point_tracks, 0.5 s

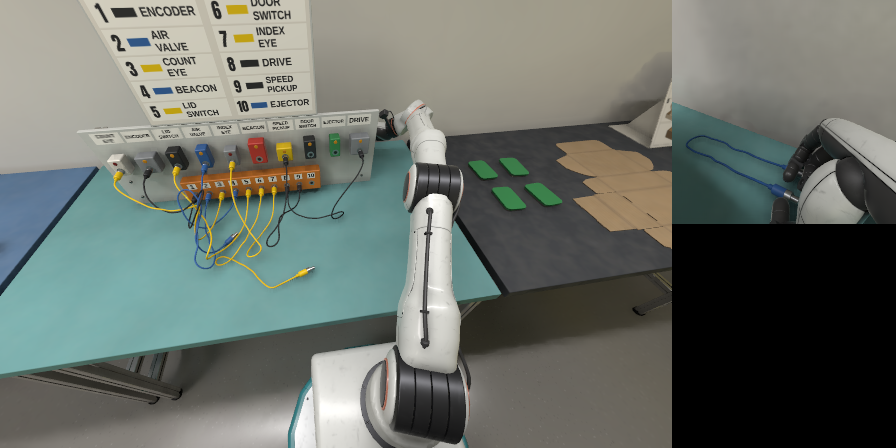R 38 -262 962, -58 70 42, -43 -70 57, 12, tips 24 43 154, 25 90 156, 9 62 105, -14 57 94, -30 56 85. Base. Head -8 49. Camera 1410, 0 -66 -75
0: (364.1, 129.8, 0.912)
1: (346.5, 158.2, 0.953)
2: (342.8, 153.8, 0.971)
3: (0.024, 0.043, 0.154)
4: (0.025, 0.090, 0.156)
5: (0.009, 0.062, 0.105)
6: (-0.014, 0.057, 0.094)
7: (-0.030, 0.056, 0.085)
base: (0.000, 0.000, 0.000)
head: (-0.135, 0.849)

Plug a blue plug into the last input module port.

0: (363.7, 130.3, 0.915)
1: (346.2, 158.7, 0.956)
2: (342.5, 154.2, 0.974)
4: (0.024, 0.090, 0.156)
7: (-0.031, 0.055, 0.084)
head: (-0.133, 0.849)
